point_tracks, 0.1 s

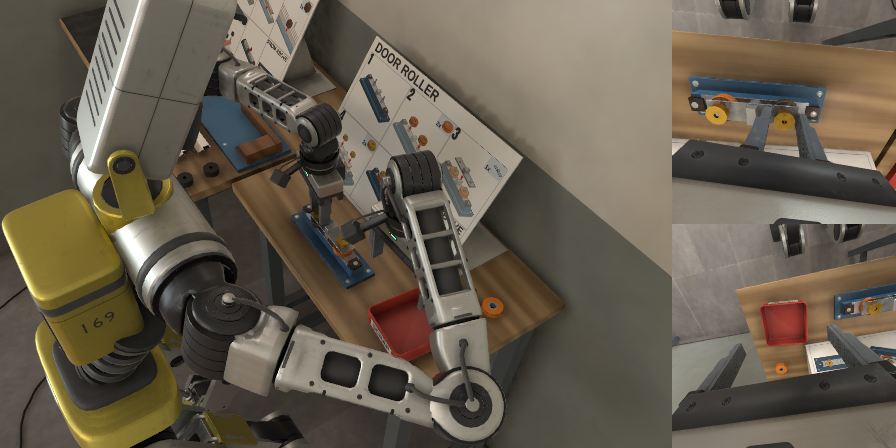R 98 78 992, -1 67 74, -56 -62 55, 110. L -31 -26 1240, -1 67 74, -40 -68 61, 33. Base. Camera 970, 1 -67 -74
0: (406.5, 221.2, 0.903)
1: (426.0, 302.8, 0.957)
2: (373.9, 246.6, 1.028)
10: (318.5, 163.3, 1.151)
11: (313.8, 200.4, 1.256)
12: (324.5, 219.0, 1.223)
base: (0.000, 0.000, 0.000)

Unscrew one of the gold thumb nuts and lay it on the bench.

0: (406.6, 221.3, 0.903)
1: (426.1, 302.9, 0.957)
2: (374.0, 246.6, 1.028)
10: (318.5, 163.1, 1.151)
11: (320.1, 199.6, 1.258)
12: (317.8, 219.7, 1.222)
